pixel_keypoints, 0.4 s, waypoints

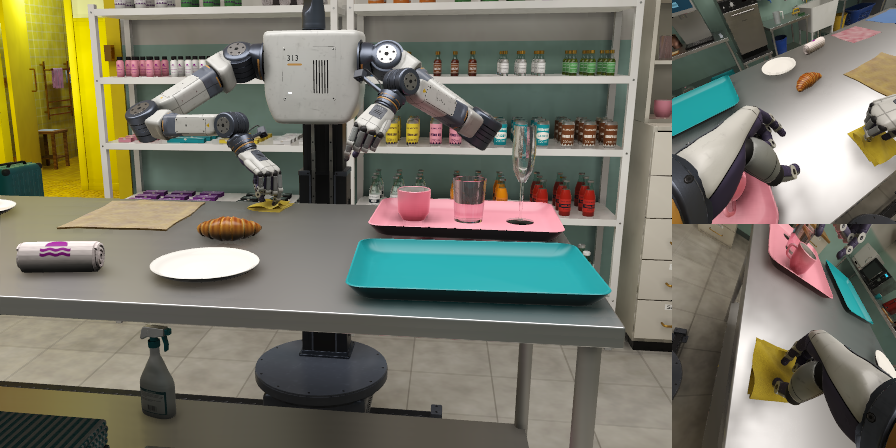R -179 -61 1803, 1 97 24, 82 13 -56, 11, tips 15 30 123, 14 69 125, 7 43 73, -10 40 65, -21 40 58. L 39 -172 1689, -39 85 35, 34 -22 91, 32, tips 15 -14 124, 15 -79 125, 7 -44 74, -10 -40 66, -21 -39 60. Base. Camera 1288, -1 -97 -24

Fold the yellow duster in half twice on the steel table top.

R426398509421464507435465510t500497501i501499499m500500500r500500499l500500500 L535329499518393502510397498t500500500i500500500m500500500r500500500l500500500 B500500500
